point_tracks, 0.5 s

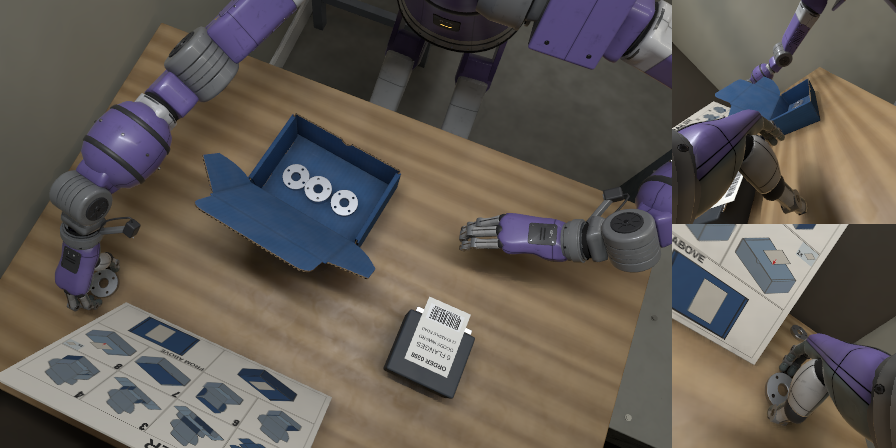R -434 112 991, 0 29 96, -46 85 -26, 54, tips 15 13 124, 24 81 125, 6 82 125, -10 40 65. L 274 27 919, -25 23 94, 95 26 19, 89, tips 15 5 124, 21 -99 125, 4 -99 125, -13 -99 122. Base. Camera 1792, -1 -29 -96
0: (72.0, 269.2, 0.877)
1: (113.9, 265.6, 1.001)
2: (91.2, 300.3, 0.982)
3: (0.015, 0.013, 0.124)
4: (0.024, 0.081, 0.125)
5: (0.006, 0.082, 0.125)
6: (-0.010, 0.040, 0.065)
10: (534.6, 222.7, 0.807)
11: (520.7, 246.7, 0.930)
12: (464.5, 230.7, 0.909)
13: (0.015, 0.005, 0.124)
14: (0.021, -0.099, 0.125)
15: (0.004, -0.099, 0.125)
16: (-0.013, -0.099, 0.122)
base: (0.000, 0.000, 0.000)

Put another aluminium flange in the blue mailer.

0: (73.4, 269.8, 0.883)
1: (115.6, 265.2, 1.008)
2: (91.7, 301.6, 0.987)
3: (0.014, 0.011, 0.125)
4: (0.024, 0.084, 0.125)
5: (0.006, 0.083, 0.125)
6: (-0.010, 0.040, 0.066)
10: (534.6, 222.7, 0.806)
11: (520.6, 246.6, 0.930)
12: (464.5, 230.6, 0.909)
14: (0.021, -0.098, 0.125)
16: (-0.013, -0.100, 0.122)
